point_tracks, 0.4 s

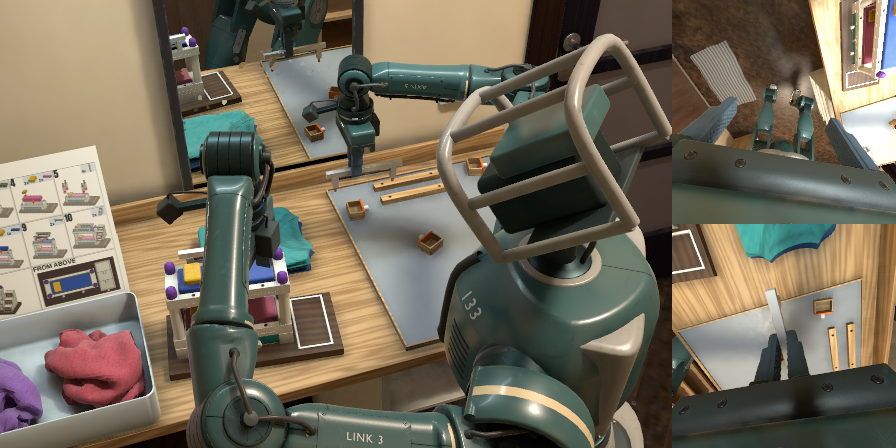R 38 -111 1656, 2 75 66, -27 -63 73, 9. L -114 84 1086, 1 76 65, 28 -63 73, 110. Base. Camera 1205, -1 -76 -65
0: (354.0, 115.8, 1.578)
1: (356.1, 171.1, 1.646)
2: (352.0, 162.6, 1.667)
10: (238.6, 217.2, 1.007)
11: (263.9, 255.0, 1.133)
12: (228.2, 324.1, 1.038)
base: (0.000, 0.000, 0.000)

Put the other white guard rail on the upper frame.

0: (320.3, 127.0, 1.503)
1: (323.0, 183.2, 1.574)
2: (320.5, 176.9, 1.589)
10: (238.3, 217.6, 1.007)
11: (263.7, 255.2, 1.133)
12: (228.0, 324.5, 1.038)
